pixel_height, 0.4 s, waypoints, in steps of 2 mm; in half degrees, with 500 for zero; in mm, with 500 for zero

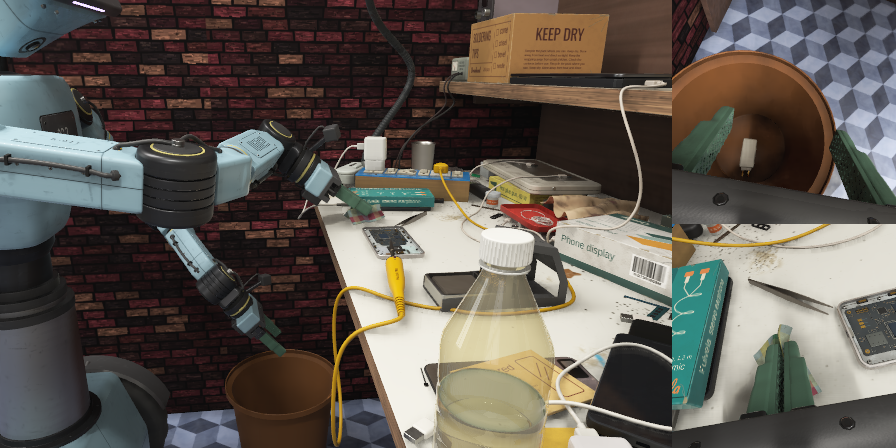R 54 240 919, 82 57 7, 9 0 -100, 3. L -140 618 1088, 63 77 14, 22 0 -97, 85. Camera 1027, 0 29 96, 100 0 0

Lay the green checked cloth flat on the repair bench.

R363208391500500500501 L276340205
